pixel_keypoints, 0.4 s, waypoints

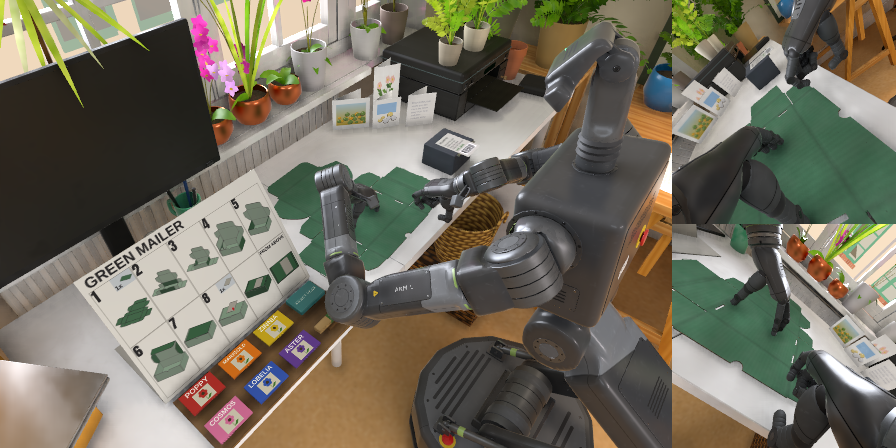R 258 -25 1240, -5 68 73, -76 -50 41, 27, tips 16 18 106, 16 76 108, 6 44 74, -10 40 66, -22 40 59. L 75 -14 1251, 2 71 70, -62 56 -55, 96, tips 15 12 123, 21 -106 124, 3 -106 125, -12 -107 122, -28 -103 103. Base. Camera 1609, -2 -72 -69

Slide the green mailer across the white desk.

R602436500599490501587479499t500500499i500500500m500500500r500500500l500500500 L532444501517512499542478500t500500501i500500501m499501501r500501500l500499500 B500500500
